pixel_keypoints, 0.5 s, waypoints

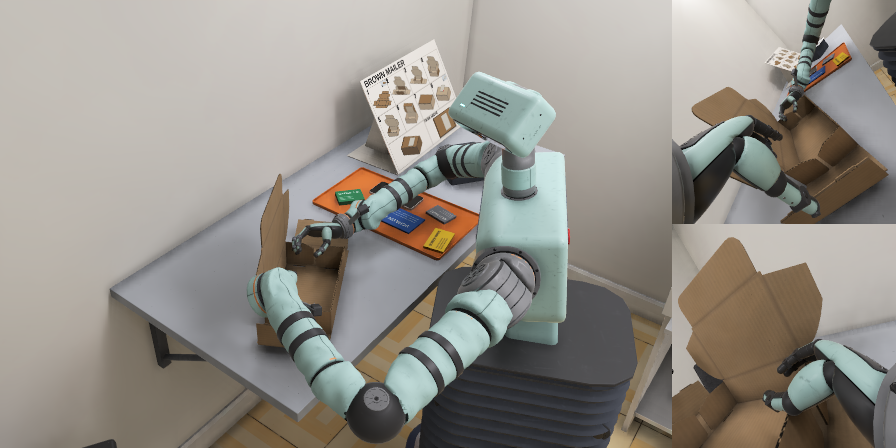R -65 68 1659, -28 72 -64, -96 -27 12, 31, tips 16 21 104, 17 62 105, 6 67 105. L -94 160 1404, 0 65 76, -5 76 -64, 60, tips 13 11 103, 13 -87 105, 6 -36 62. Base. Camera 1098, 0 -81 -59

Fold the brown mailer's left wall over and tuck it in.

R487493503484550501461539502t497492500i500504500m497500500 L450563500452638502455592499t500500500i500497499m500500500 B500500500
